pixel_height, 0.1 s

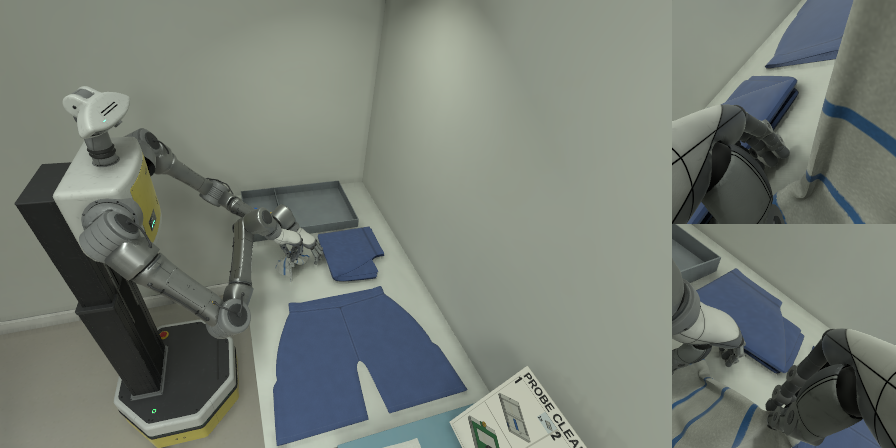R -112 996 975, 1 100 0, 97 -1 25, 0, tips 17 43 135, 25 54 136, 6 54 135, -11 52 132. L -58 1144 1101, 5 100 -1, -96 5 28, 90, tips 9 11 131, 25 -95 135, 7 -95 135, -11 -96 131. Base. Camera 1159, 4 65 76, 100 -6 0

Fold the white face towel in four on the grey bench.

R290254163t503529487i495482492m500493496r500501500 L307258014500503500493t501491501i500500500m500500500r500501500 B500500500
